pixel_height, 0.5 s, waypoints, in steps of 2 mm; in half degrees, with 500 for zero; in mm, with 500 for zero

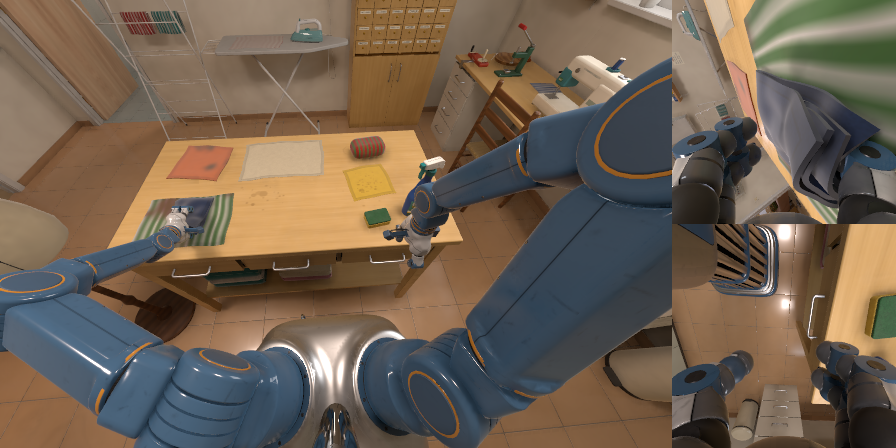R 204 562 293, 0 100 0, -8 0 100, 56, tips 0 -40 116, 15 39 118, -15 39 118. L -568 701 489, -17 53 83, -4 84 -55, 48, tips 0 37 116, 15 -34 117, -15 -34 117. Camera 1613, 0 83 56, 100 0 0

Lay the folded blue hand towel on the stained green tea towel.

R408248526500500500499t500501500i500500500m500500500 L184227456500500501508t500506500i500499500m500498500
